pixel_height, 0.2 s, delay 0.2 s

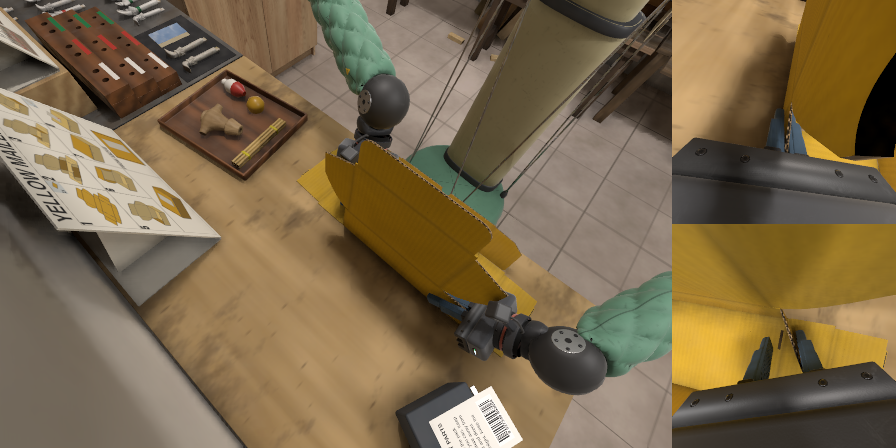R 66 569 347, -16 89 -42, -93 1 36, 34. L 216 582 151, -61 57 55, 67 0 74, 3. Base. Camera 612, 4 89 46, 100 -5 0

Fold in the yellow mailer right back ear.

R360205044507532496499 L435297029499499500497 B500500500
